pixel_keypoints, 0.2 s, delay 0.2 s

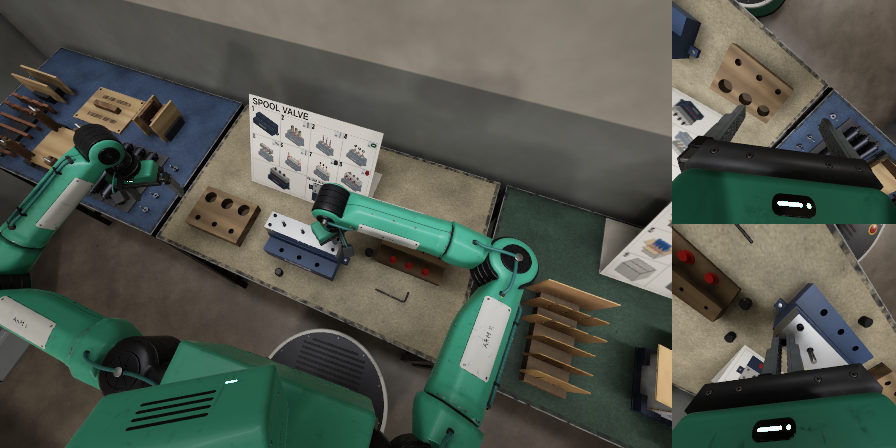R 4 40 862, 6 40 92, -86 49 -15, 9. L -481 -81 846, 7 40 92, -100 9 4, 110. Base. Camera 942, -7 -39 -92

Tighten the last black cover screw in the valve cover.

R497494500504522495497519505 L293417500 B500500500
